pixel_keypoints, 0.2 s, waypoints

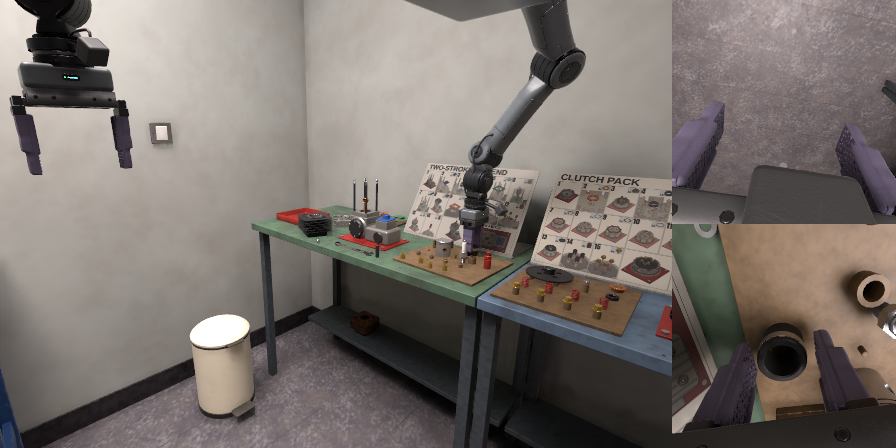R 433 69 1147, 1 97 25, -73 18 -66, 48. L -352 -86 501, 1 97 25, 72 -18 67, 94. Base. Camera 403, -1 -97 -25

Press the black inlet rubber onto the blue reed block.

R637479501639531501629538501 L231269500 B500500500
